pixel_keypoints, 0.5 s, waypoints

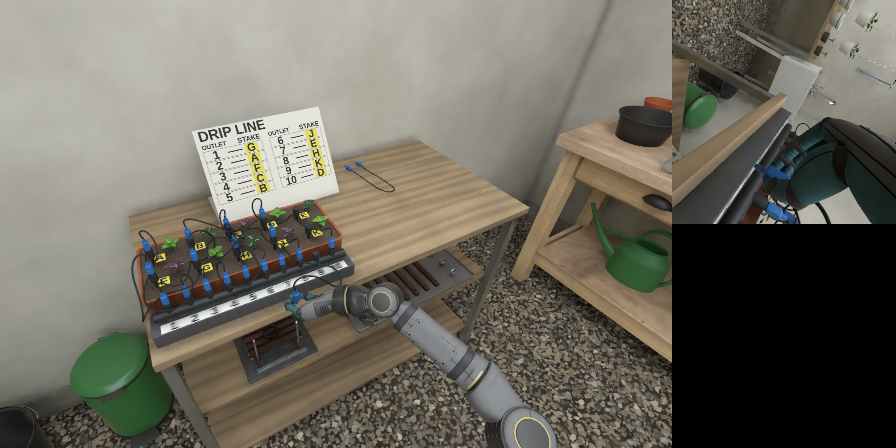R -90 171 811, -57 -17 81, -79 38 -48, 8, tips 13 28 104, 17 48 105, 4 48 105. Base. Camera 1544, 0 -78 -63

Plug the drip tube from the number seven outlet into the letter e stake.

R483582424458553432450559435t502516494i500489496m500495498 B500500500
